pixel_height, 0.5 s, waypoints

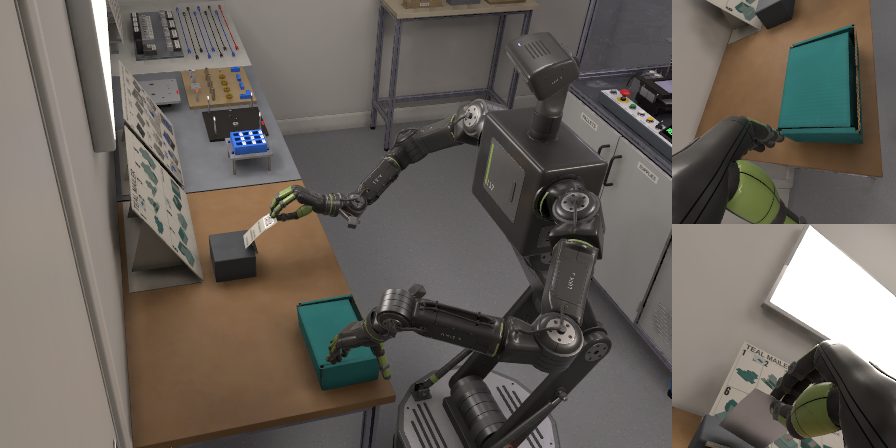R -117 1121 1533, -86 42 -30, -44 -90 1, 0, tips 16 39 123, 21 51 124, 5 50 125, -12 50 121, -28 49 110. L 102 1129 1025, 13 99 -10, 77 -17 -61, 96, tips 15 12 123, 21 -104 125, 4 -106 125, -12 -107 122, -28 -104 102. Base. Camera 1278, 2 60 80, 100 -4 0

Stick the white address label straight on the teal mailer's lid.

R286213189500500500500t500509497i499493497m500495497r499501500l500500500 L363363149500500500499t500500500i500499500m500501500l500500500 B500500500
